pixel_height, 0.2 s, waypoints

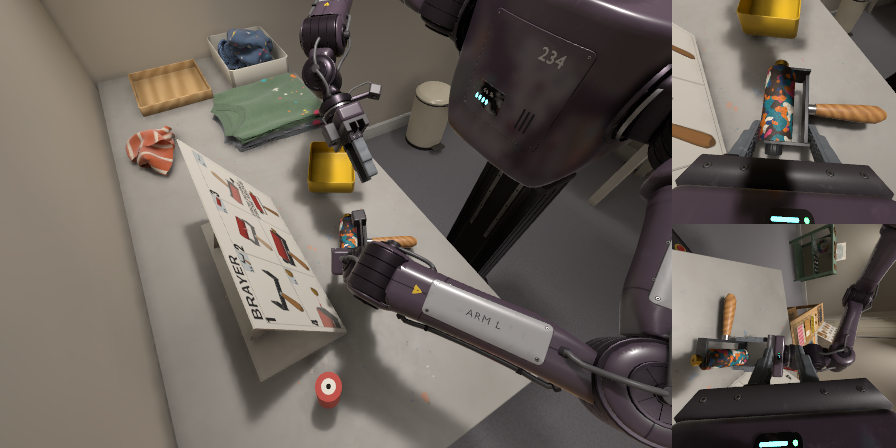R 67 436 437, 43 50 -75, 18 -87 -47, 30. L 51 621 362, -3 79 61, 100 2 2, 65. Camera 669, 1 81 58, 100 -1 0

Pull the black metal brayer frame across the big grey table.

R367173232 L366260056510488503460
